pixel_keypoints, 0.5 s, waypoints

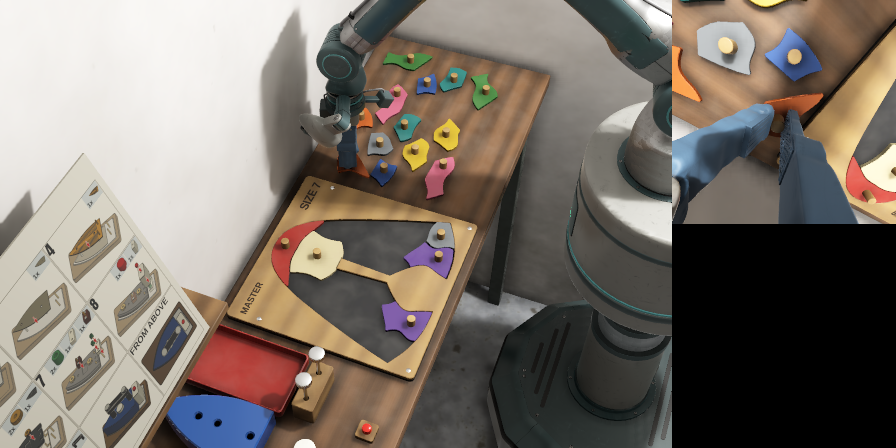R 22 -120 1752, 4 66 75, -6 75 -66, 13. Camera 1336, -5 -63 -78

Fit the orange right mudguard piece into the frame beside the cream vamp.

R502369469502434469510447472
